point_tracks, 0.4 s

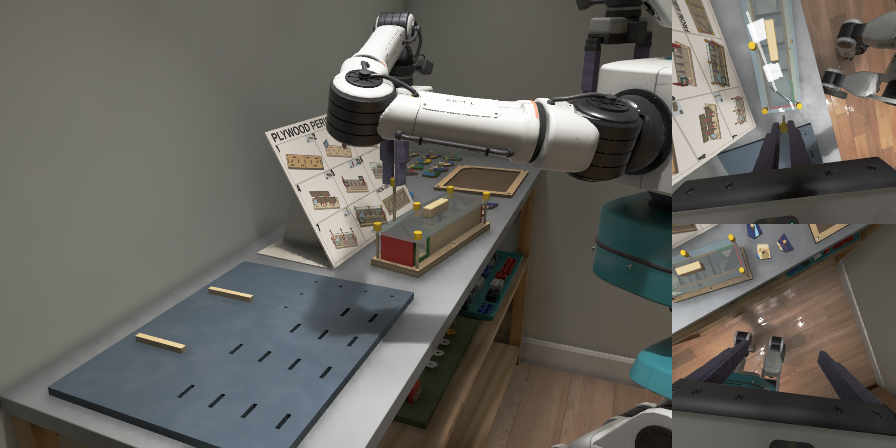R 557 -243 1204, 2 94 34, 88 -18 45, 128. L 108 -85 1098, 2 95 30, 80 17 -58, 15. Base. Camera 483, -2 -94 -34
0: (618.4, 40.9, 1.164)
1: (585.0, 106.2, 1.171)
2: (634.1, 99.7, 1.237)
10: (393.8, 111.3, 1.061)
11: (401.3, 178.1, 1.087)
12: (385.3, 175.8, 1.108)
base: (0.000, 0.000, 0.000)

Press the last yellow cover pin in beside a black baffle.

0: (618.4, 41.0, 1.164)
1: (585.1, 106.2, 1.171)
2: (634.1, 99.7, 1.237)
10: (434.0, 105.1, 1.118)
11: (436.9, 168.0, 1.151)
12: (427.8, 166.8, 1.162)
